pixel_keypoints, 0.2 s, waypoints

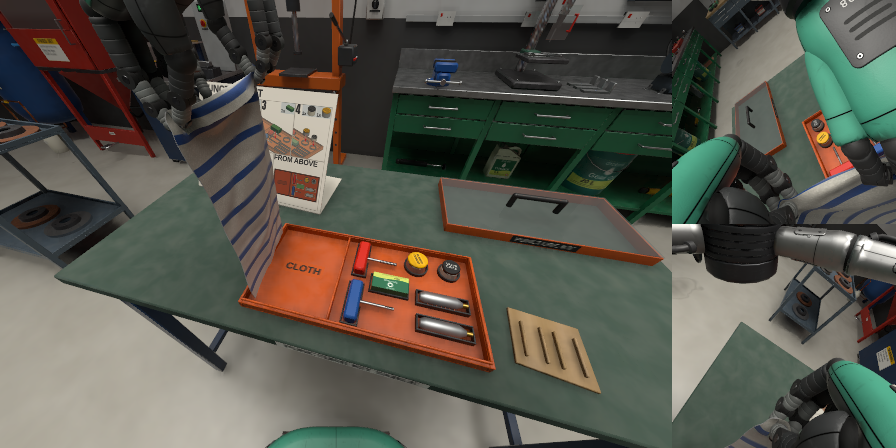R -150 -108 222, -1 72 70, -94 -24 23, 0, tips 18 49 121, 22 61 126, 4 55 124, -12 53 122, -27 54 109. L -116 -208 304, 1 72 69, -99 -10 12, 0, tips 17 -48 120, 21 -60 125, 5 -56 124, -13 -54 122, -28 -56 109. Base. Head 0 34. Camera 1263, 0 -72 -69

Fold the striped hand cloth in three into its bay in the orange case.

R260092499t501517492i498481493m501495498r500500500l500500500 L381099502t502484492i499517494m500504498r500500500l500500500 B500500500 E500500
